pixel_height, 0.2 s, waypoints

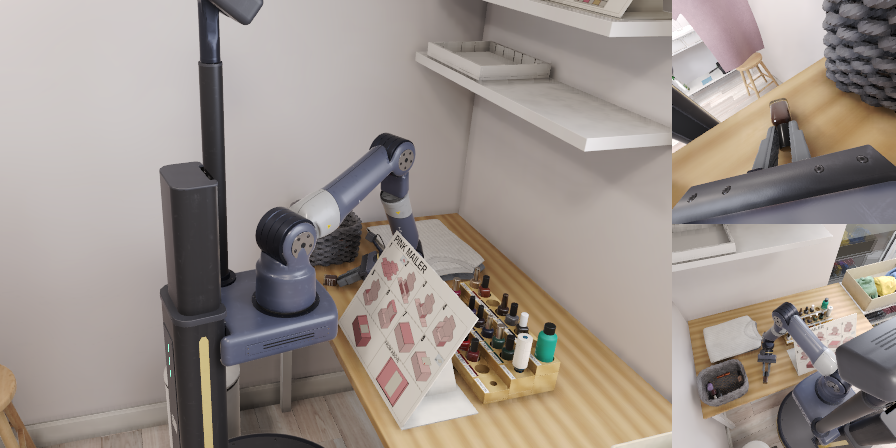R 65 1015 1715, -84 53 10, 11 0 99, 17. Base. Camera 1034, 2 44 90, 100 -4 0

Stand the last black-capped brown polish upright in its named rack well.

R342280018500500499495 B500500500
